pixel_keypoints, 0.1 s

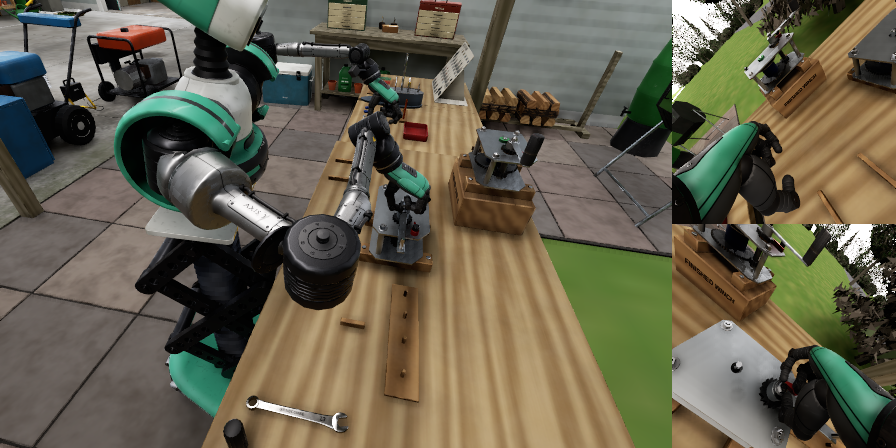R 160 -27 781, -5 78 62, 99 10 -5, 3, tips 10 34 107, 24 60 108, 6 44 75, -10 42 67, -21 41 60. L 154 -330 1111, -5 78 62, -93 -26 25, 21, tips 17 -22 107, 17 -72 108, 6 -44 74, -10 -40 66, -22 -39 59. Base. Camera 1447, 5 -78 -62

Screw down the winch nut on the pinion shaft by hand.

R577411500564480500570481500t506503498i495497498m500500500r500500499l500500500 L551293500540347499549350501t500500500i500501500m500500500r500500500l500500499 B500500500
